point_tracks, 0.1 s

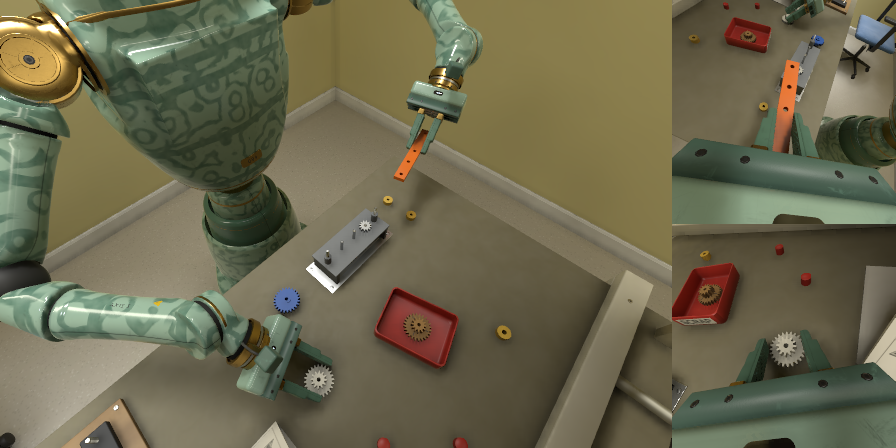R -29 256 509, 75 55 37, -30 78 -56, 46. L 176 -168 658, -37 92 14, -87 -39 28, 21. Base. Camera 588, 0 -58 -82
0: (256.7, 347.8, 0.465)
1: (323.7, 356.6, 0.528)
2: (310.7, 398.3, 0.491)
10: (440.0, 90.1, 0.641)
11: (407.7, 141.9, 0.664)
12: (425.9, 148.1, 0.652)
base: (0.000, 0.000, 0.000)

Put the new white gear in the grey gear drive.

0: (256.7, 347.5, 0.465)
1: (321.0, 364.5, 0.521)
2: (313.3, 389.0, 0.499)
10: (440.0, 90.1, 0.641)
11: (409.1, 142.3, 0.663)
12: (424.6, 147.6, 0.653)
